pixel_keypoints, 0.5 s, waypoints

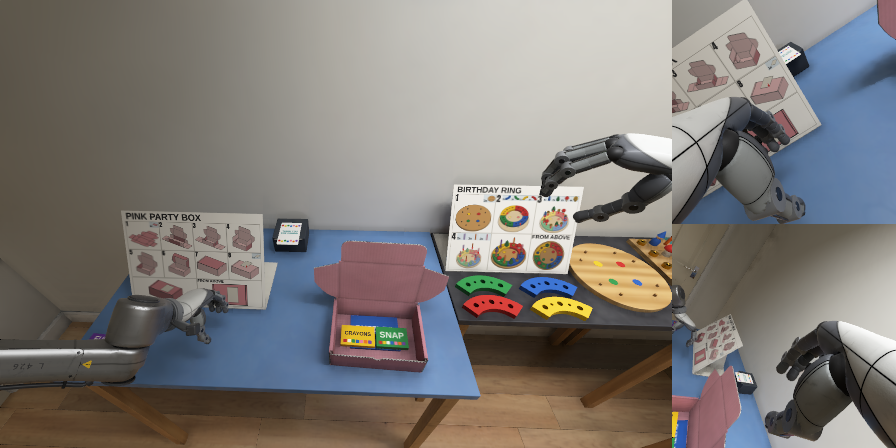R 353 -35 434, -39 48 79, -72 -69 6, 48, tips 13 19 134, 25 83 135, 7 83 135, -11 84 131. L -307 251 723, 12 75 65, -8 66 -75, 66, tips 12 -9 134, 25 -92 136, 6 -92 135, -11 -92 131. Base. Head 0 41. Camera 1591, 0 -75 -66

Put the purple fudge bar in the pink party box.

R830382500747488500710440500t500500500i500500500m500500500r500500500 L277605514295671508317622515t500500500i500500500m500501500r500500500 B500500500
